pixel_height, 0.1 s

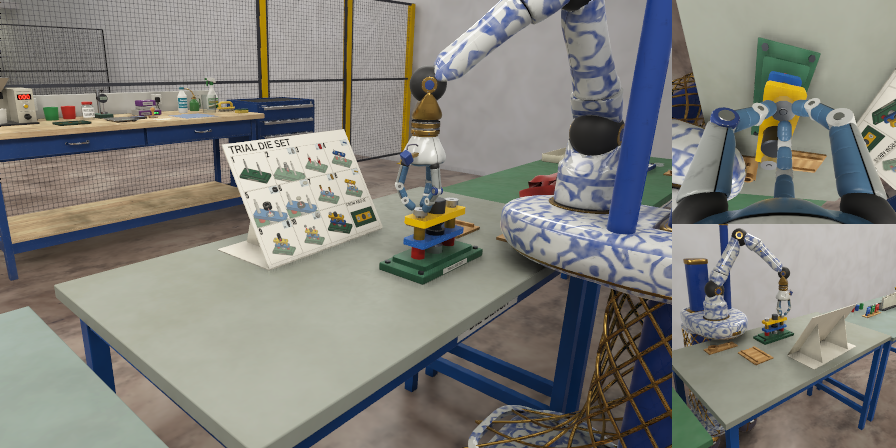R 188 288 1074, 0 100 1, -47 -1 88, 21, tips 0 -19 147, 16 9 147, -15 9 146. Base. Camera 442, 0 30 95, 100 -1 0

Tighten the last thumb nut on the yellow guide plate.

R420205149500559500502t500501500i500499500m494498503 B500500500
